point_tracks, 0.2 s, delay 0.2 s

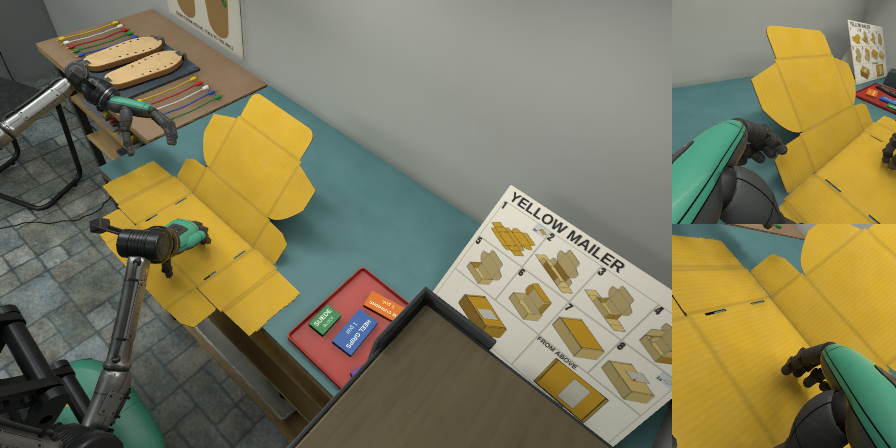R -338 66 949, -16 59 79, 29 -74 60, 87, tips 15 -2 124, 21 96 125, 4 104 127, -13 97 122, -27 95 107. L -450 -192 1060, 29 95 12, -93 31 -20, 81, tips 15 3 124, 21 -91 125, 4 -96 125, -12 -97 122, -28 -98 106. Base. Camera 826, 10 -64 -76
0: (172.3, 221.0, 0.853)
1: (166.8, 273.4, 0.916)
2: (191.9, 234.8, 0.981)
3: (0.015, -0.002, 0.124)
4: (0.021, 0.096, 0.125)
5: (0.004, 0.104, 0.127)
6: (-0.013, 0.097, 0.122)
7: (-0.027, 0.095, 0.107)
10: (133.2, 95.5, 1.045)
11: (129.0, 149.8, 1.050)
12: (171.2, 138.4, 1.070)
13: (0.015, 0.003, 0.124)
14: (0.021, -0.091, 0.125)
15: (0.004, -0.096, 0.125)
16: (-0.012, -0.097, 0.122)
17: (-0.028, -0.098, 0.106)
base: (0.000, 0.000, 0.000)

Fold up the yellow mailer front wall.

0: (165.9, 229.5, 0.810)
1: (160.1, 275.7, 0.889)
2: (177.1, 231.3, 0.939)
5: (0.004, 0.097, 0.126)
7: (-0.028, 0.096, 0.106)
10: (130.2, 106.3, 1.007)
11: (132.6, 159.6, 1.044)
12: (159.5, 154.7, 1.048)
13: (0.015, -0.018, 0.124)
14: (0.021, -0.071, 0.125)
15: (0.004, -0.077, 0.125)
16: (-0.012, -0.079, 0.122)
17: (-0.027, -0.081, 0.109)
base: (0.000, 0.000, -0.001)
